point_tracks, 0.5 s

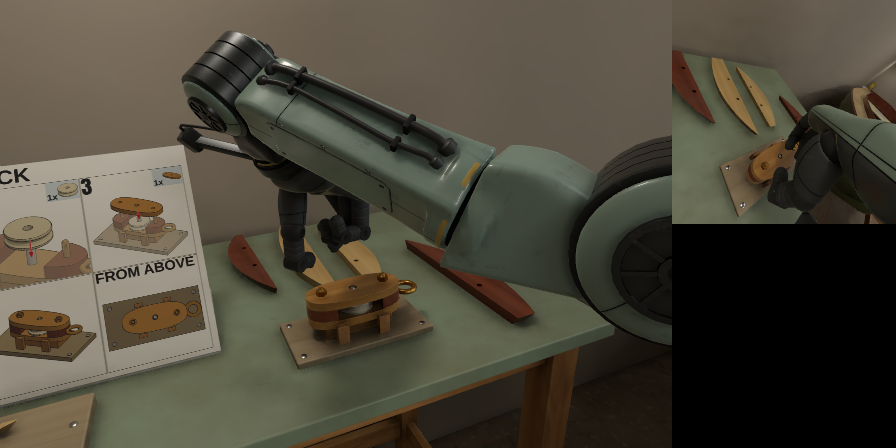R -16 47 579, 6 93 36, 61 -32 72, 19, tips 22 30 130, 23 83 130, 8 52 89, -13 48 79. Base. Camera 378, -6 -93 -36
0: (315.7, 169.3, 0.535)
1: (313.1, 265.1, 0.565)
2: (332.1, 253.7, 0.593)
3: (0.022, 0.030, 0.130)
4: (0.023, 0.083, 0.130)
5: (0.008, 0.052, 0.089)
6: (-0.013, 0.048, 0.079)
base: (0.000, 0.000, 0.000)

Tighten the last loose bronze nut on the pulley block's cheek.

0: (324.4, 96.9, 0.488)
1: (325.1, 210.0, 0.503)
2: (337.2, 192.4, 0.561)
3: (0.019, 0.012, 0.147)
4: (0.020, 0.100, 0.148)
